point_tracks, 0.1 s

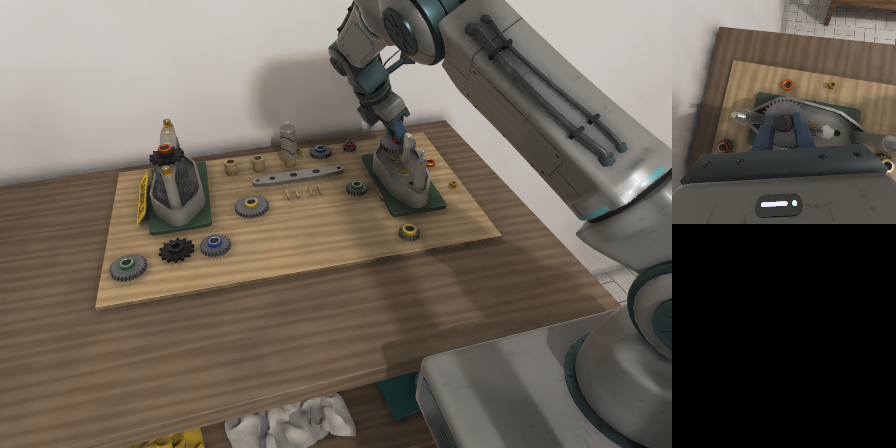R 130 -187 1013, 45 51 74, 48 56 -68, 25. Base. Camera 613, -1 -77 -64
0: (375.4, 92.9, 0.925)
1: (391.5, 128.8, 1.029)
2: (403.8, 138.3, 0.998)
base: (0.000, 0.000, 0.000)

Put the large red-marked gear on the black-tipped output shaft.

0: (374.9, 102.0, 0.936)
1: (394.2, 139.2, 1.031)
2: (399.5, 143.5, 1.018)
